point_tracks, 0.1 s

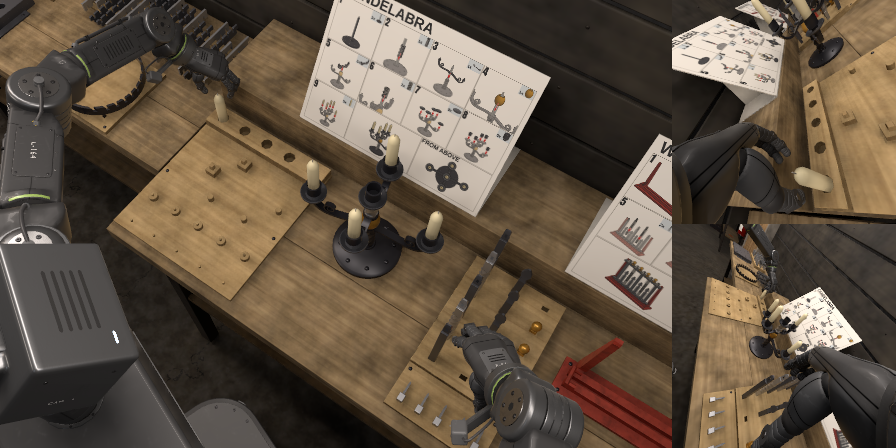R 183 205 871, -1 46 89, -18 -87 45, 81, tips 13 -10 103, 18 89 104, 3 89 105, -11 90 102, -24 88 86. L -253 -285 1359, 0 37 93, -100 -8 4, 41, tips 12 -12 104, 20 -66 105, 5 -66 105, -8 -34 55, -18 -33 50. Base. Camera 1190, 1 -46 -89
0: (488.0, 347.2, 0.764)
1: (478.9, 409.5, 0.848)
2: (458.8, 337.4, 0.894)
3: (0.013, -0.010, 0.103)
4: (0.018, 0.089, 0.104)
5: (0.003, 0.089, 0.105)
6: (-0.011, 0.090, 0.102)
7: (-0.024, 0.088, 0.086)
10: (205.5, 55.1, 1.248)
11: (202.3, 88.7, 1.361)
12: (230.5, 90.7, 1.358)
13: (0.012, -0.012, 0.104)
14: (0.020, -0.066, 0.105)
15: (0.005, -0.066, 0.105)
16: (-0.008, -0.034, 0.055)
17: (-0.018, -0.033, 0.050)
base: (0.000, 0.000, 0.000)

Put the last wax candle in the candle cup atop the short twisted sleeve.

0: (488.1, 346.9, 0.765)
1: (478.9, 409.2, 0.848)
2: (458.8, 337.1, 0.894)
10: (207.2, 60.3, 1.260)
11: (203.8, 93.1, 1.372)
12: (232.0, 95.1, 1.370)
13: (0.012, -0.013, 0.104)
14: (0.020, -0.067, 0.105)
